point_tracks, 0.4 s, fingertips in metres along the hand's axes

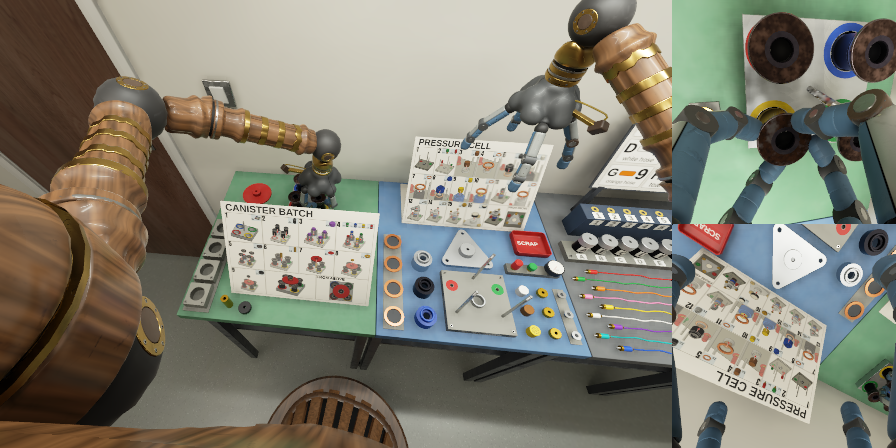R 425 -171 703, 0 57 82, -95 -25 18, 195, tips 0 -110 179, 109 0 179, 0 109 179, -109 0 179. L -66 -91 1022, -14 40 90, -62 -75 24, 33, tips 0 23 172, 24 -17 174, -20 -30 175, -33 14 178. Base. Camera 1715, 0 -57 -82
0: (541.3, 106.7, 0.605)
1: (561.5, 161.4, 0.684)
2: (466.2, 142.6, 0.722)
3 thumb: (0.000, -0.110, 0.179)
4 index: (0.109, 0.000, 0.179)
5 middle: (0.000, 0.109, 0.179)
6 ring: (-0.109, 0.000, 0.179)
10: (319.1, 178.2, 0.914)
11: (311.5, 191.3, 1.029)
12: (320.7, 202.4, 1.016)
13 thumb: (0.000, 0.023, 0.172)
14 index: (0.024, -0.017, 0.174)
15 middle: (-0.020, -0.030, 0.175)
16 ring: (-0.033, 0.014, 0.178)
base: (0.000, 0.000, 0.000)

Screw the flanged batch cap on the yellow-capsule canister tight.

0: (539.6, 106.4, 0.609)
1: (559.9, 160.8, 0.688)
2: (465.1, 142.2, 0.726)
10: (323.2, 176.1, 0.912)
11: (315.0, 193.5, 1.020)
12: (323.4, 200.4, 1.013)
13 thumb: (0.000, 0.016, 0.170)
14 index: (0.013, -0.009, 0.169)
15 middle: (-0.010, -0.013, 0.169)
16 ring: (-0.015, 0.009, 0.170)
